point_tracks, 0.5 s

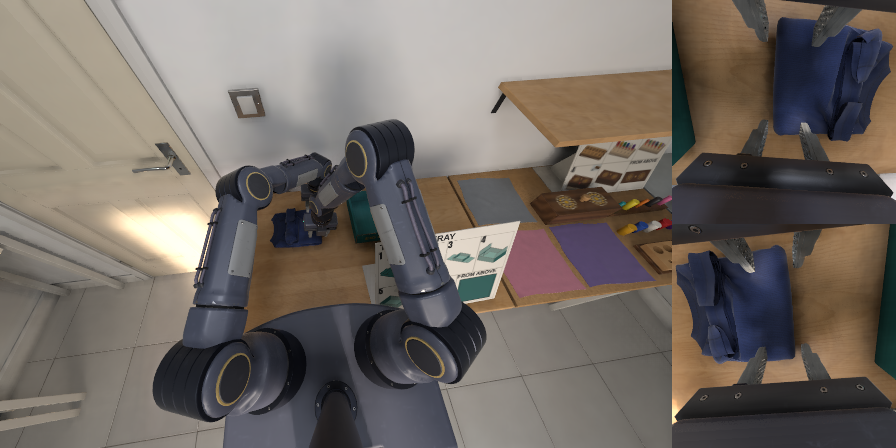R -68 36 869, -15 45 88, 98 -5 19, 49. L -87 -63 930, -13 57 81, -98 4 -19, 45. Base. Head -8 58. Camera 808, 0 -53 -85
0: (320.1, 217.5, 0.764)
1: (308.0, 233.0, 0.862)
2: (326.1, 232.0, 0.876)
10: (315.5, 186.8, 0.833)
11: (305.6, 207.8, 0.923)
12: (321.5, 207.3, 0.936)
base: (0.000, 0.000, 0.000)
head: (-0.138, 1.011)

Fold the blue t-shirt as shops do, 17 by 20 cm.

0: (320.1, 217.7, 0.765)
1: (308.7, 233.2, 0.864)
2: (325.5, 232.3, 0.877)
10: (315.2, 187.0, 0.834)
11: (305.4, 207.9, 0.925)
12: (321.3, 207.4, 0.937)
head: (-0.140, 1.011)
